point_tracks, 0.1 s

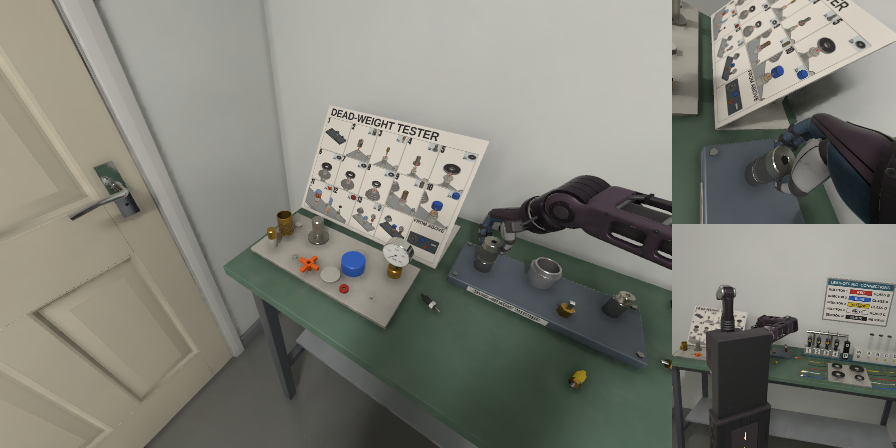R 332 43 597, 0 77 64, -13 -63 77, 25, tips 2 20 103, 22 56 105, 5 58 105, -8 34 50, -18 34 45. Base. Head -7 40. Camera 506, 0 -77 -64
0: (513.2, 196.5, 0.521)
1: (496.7, 250.7, 0.580)
2: (485.0, 236.3, 0.615)
3: (0.002, 0.020, 0.103)
4: (0.022, 0.056, 0.105)
5: (0.005, 0.058, 0.105)
6: (-0.008, 0.034, 0.050)
7: (-0.018, 0.034, 0.045)
base: (0.000, 0.000, 0.000)
head: (-0.125, 0.690)

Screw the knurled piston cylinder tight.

0: (513.3, 196.5, 0.521)
1: (495.5, 248.2, 0.586)
2: (486.2, 238.6, 0.609)
3: (0.024, 0.048, 0.093)
4: (0.018, 0.042, 0.100)
5: (0.004, 0.043, 0.099)
6: (-0.008, 0.035, 0.048)
7: (-0.018, 0.035, 0.043)
